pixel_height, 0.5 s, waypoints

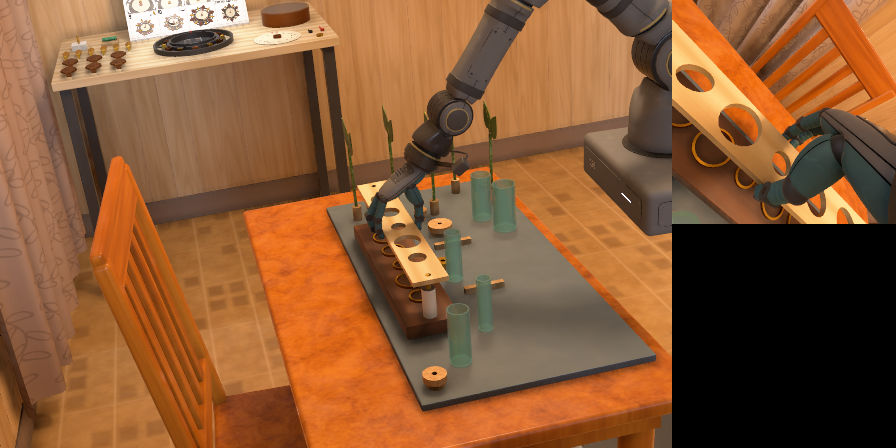R 29 728 1472, 0 100 3, -98 1 -21, 52, tips 12 7 104, 18 72 105, 3 72 105. Base. Camera 845, -5 43 90, 99 11 0

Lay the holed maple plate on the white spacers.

R399229114500500500485t501522497i500488499m500491499 B500500500
